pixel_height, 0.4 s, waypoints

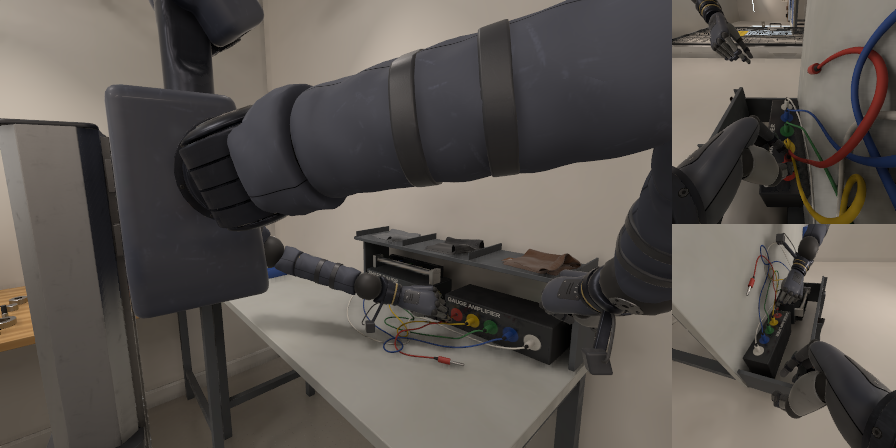R 420 263 515, 68 62 41, -51 0 86, 12, tips 14 28 124, 15 66 125, 7 43 74, -10 40 66, -22 39 60. L 281 386 798, 75 56 35, -58 31 76, 1, tips 15 -36 125, 16 -59 127, 7 -45 63, -10 -43 56, -22 -42 51. Base. Camera 432, 0 15 99, 100 2 0

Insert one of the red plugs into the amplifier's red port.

R580322169500500500501t500500500i500500500m500501500r500500499l500500500 L444317047500500500499t501485495i503517494m500500500r500500500l501500500 B500500500
